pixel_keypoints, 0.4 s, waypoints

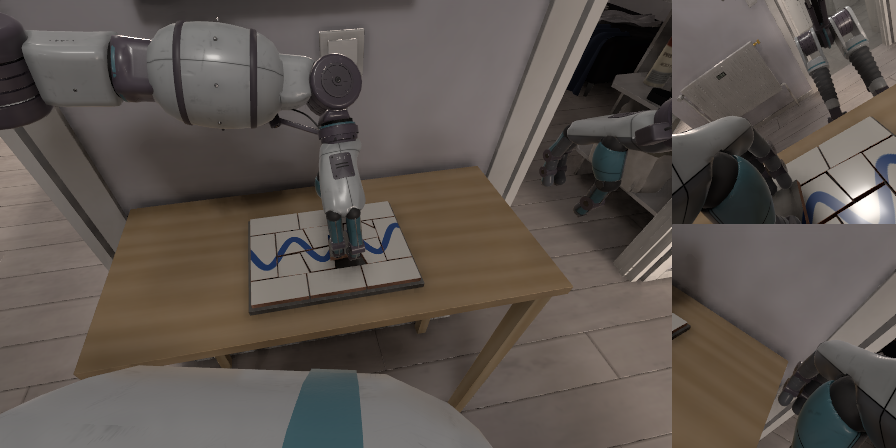R 390 -57 580, 2 70 72, -17 -70 69, 56, tips 21 20 153, 30 96 155, 6 96 155. L 4 24 619, 2 71 71, -24 -68 69, 34, tips 22 -32 153, 30 -85 154, 6 -89 155. Camera 525, -1 -70 -71

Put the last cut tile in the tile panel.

R767352498745472495714426501t500500500i500500500m500500500 L508451509506515501510539517t501490498i500505499m500504499
